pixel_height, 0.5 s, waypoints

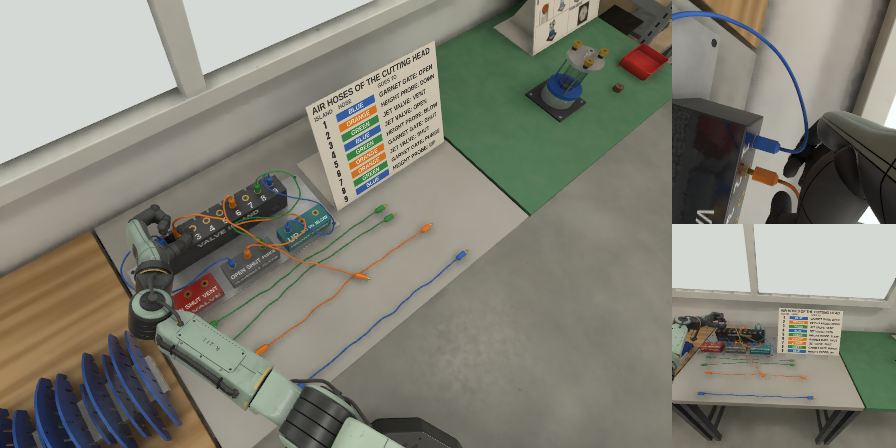R -296 812 426, 38 41 83, -89 -6 44, 9, tips 23 37 129, 23 77 131, 8 52 89, -13 48 80. Base. Camera 948, 7 88 47, 100 -7 0

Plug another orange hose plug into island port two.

R175221135500500500494t500504500i501494500m500500500r500500500 B500500500
